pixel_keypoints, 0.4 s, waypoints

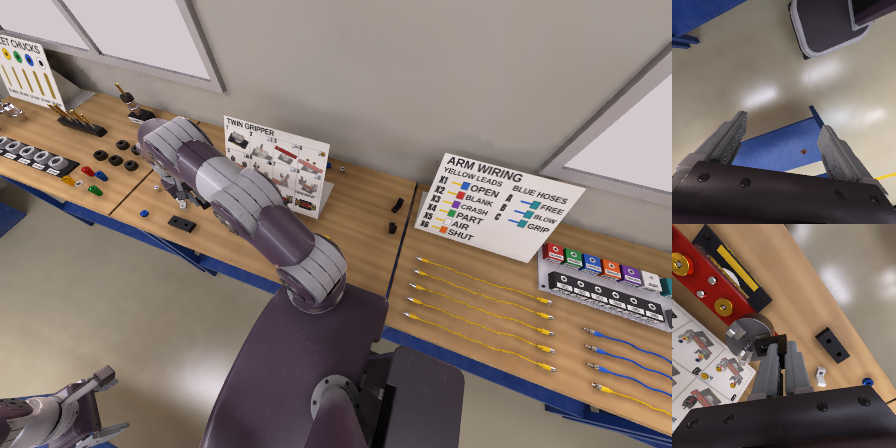R -461 -80 820, 0 49 87, -78 55 -31, 10. L -496 406 544, 0 49 87, 60 70 -39, 89. Base. Head -69 61. Camera 856, 0 -49 -87

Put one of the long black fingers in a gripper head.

R344430508367463505361467509 L226786500 B500500500
